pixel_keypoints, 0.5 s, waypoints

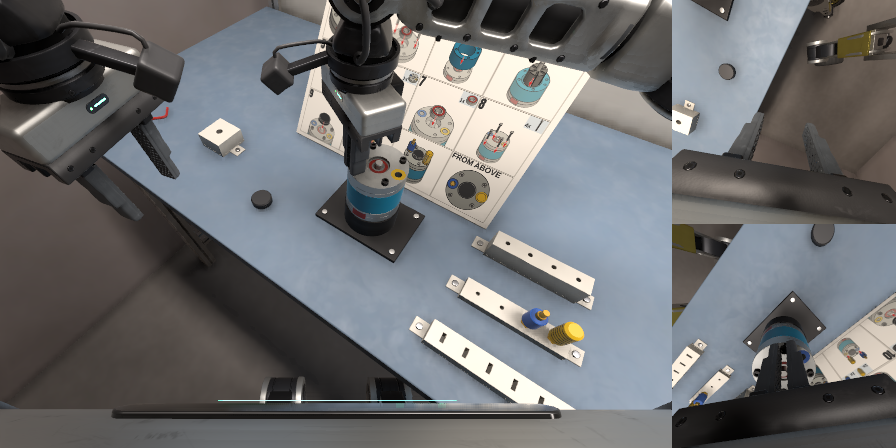R 25 -85 407, 0 54 84, -39 -78 50, 8. L -199 -39 316, 0 54 84, -36 78 -50, 50. Base. Head 0 57. Camera 440, 0 -54 -84

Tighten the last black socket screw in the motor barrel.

R524281499516415502519396498 L224283500 B500500500 E500500
